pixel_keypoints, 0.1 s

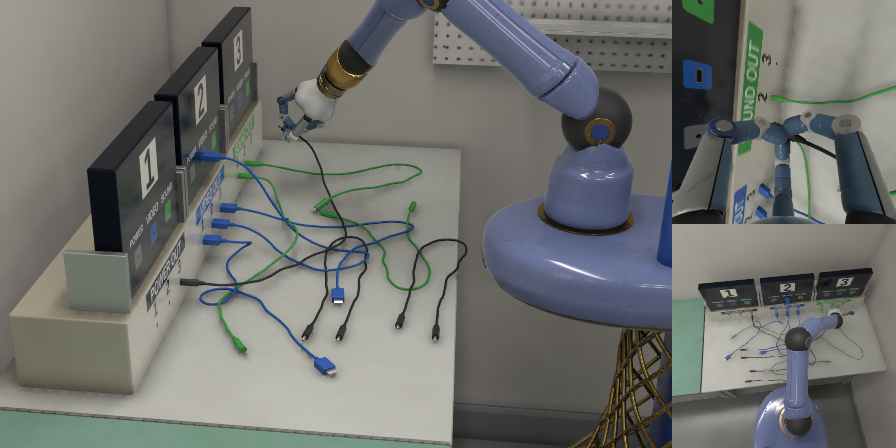R -97 -187 2109, -56 52 65, 61 78 -10, 4, tips 0 -5 125, 12 2 132, -12 5 132. Base. Camera 1645, 1 -91 -42

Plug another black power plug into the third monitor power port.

R480297494440345489446356490t500500502i487498491m513495490
